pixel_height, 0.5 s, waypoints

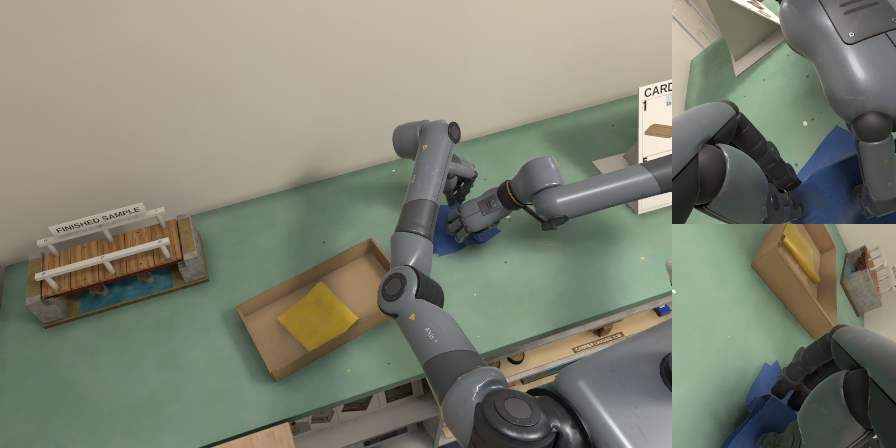R 237 976 758, -10 94 33, -96 -1 -29, 30, tips 17 24 124, 26 70 125, 6 71 125, -15 70 121. L 217 947 837, 2 100 -5, -96 0 -29, 0, tips 16 -35 125, 24 -50 125, 6 -52 126, -13 -48 121. Camera 1027, -5 77 63, 100 7 0

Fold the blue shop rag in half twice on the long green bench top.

R466234035500500500501t500500500i500500500m500500499r500500500 L455198076t503479493i499511496m500508496r500500500
